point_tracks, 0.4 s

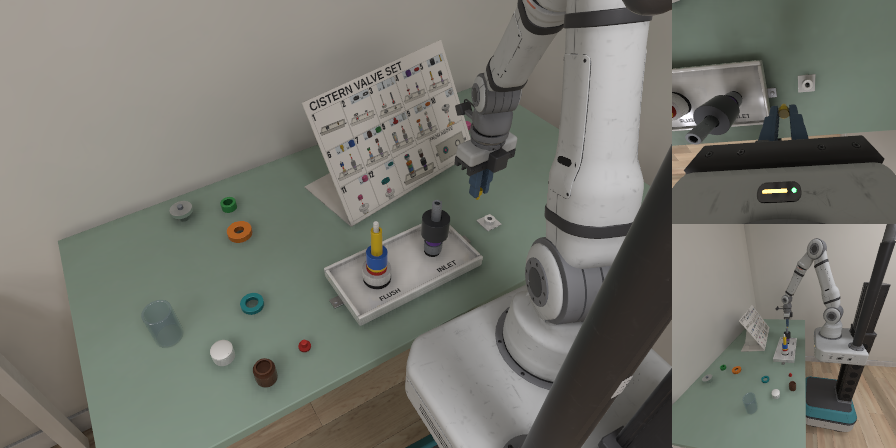R 296 -73 1032, 7 71 70, 88 -38 29, 15. Base. Camera 1627, -7 -71 -70
0: (486.7, 139.8, 0.947)
1: (471.6, 190.7, 1.027)
2: (484.9, 184.7, 1.037)
base: (0.000, 0.000, 0.000)

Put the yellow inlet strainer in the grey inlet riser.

0: (455.8, 129.9, 0.874)
1: (444.9, 184.3, 0.955)
2: (453.4, 180.6, 0.961)
